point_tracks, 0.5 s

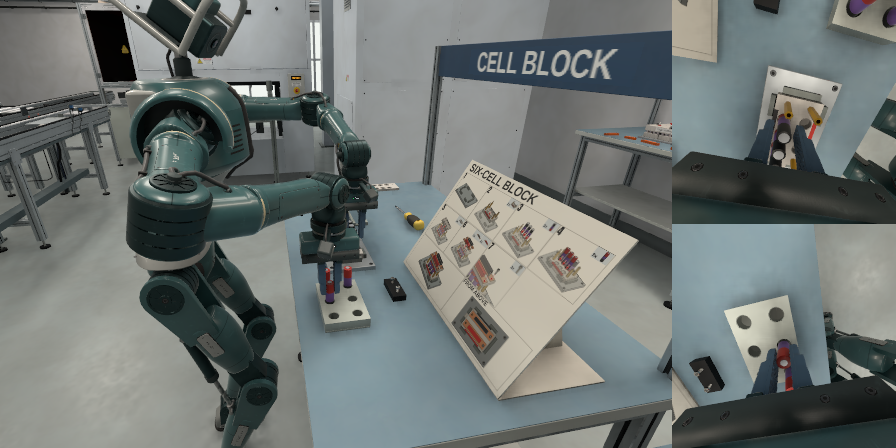R -13 129 743, 0 91 42, -98 8 -16, 17. L 45 23 940, 0 90 43, -98 8 -16, 28. Base. Camera 484, -1 -91 -42
0: (328.0, 233.5, 0.693)
1: (337.6, 285.0, 0.746)
2: (319.8, 286.9, 0.740)
10: (353.2, 188.3, 0.888)
11: (343.3, 232.9, 0.936)
12: (361.5, 231.3, 0.944)
base: (0.000, 0.000, 0.000)

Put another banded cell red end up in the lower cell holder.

0: (327.9, 224.6, 0.685)
1: (333.5, 277.7, 0.737)
2: (323.8, 278.8, 0.734)
10: (353.2, 181.9, 0.883)
11: (343.5, 227.1, 0.930)
12: (361.3, 225.6, 0.938)
